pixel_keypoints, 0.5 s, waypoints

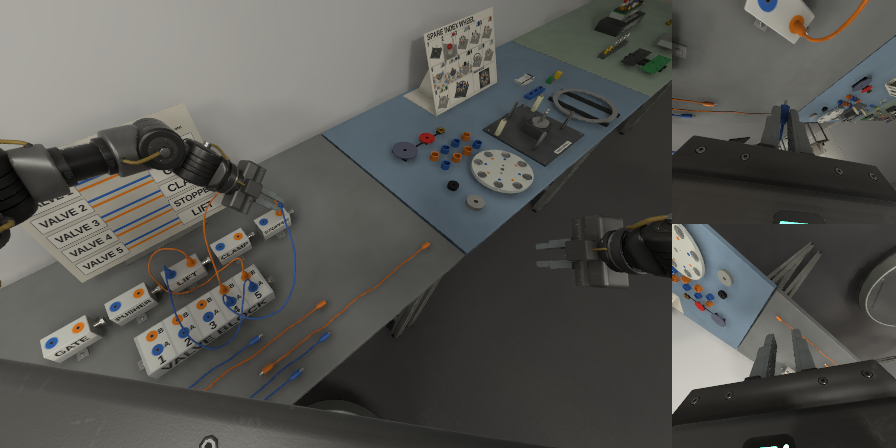R 399 60 581, -22 15 96, -7 98 -17, 22. L -146 -51 750, 63 34 70, 36 -92 12, 11. Base. Camera 752, 0 -59 -81

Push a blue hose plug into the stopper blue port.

R776540500 L380449615422472597422481588 B500500499
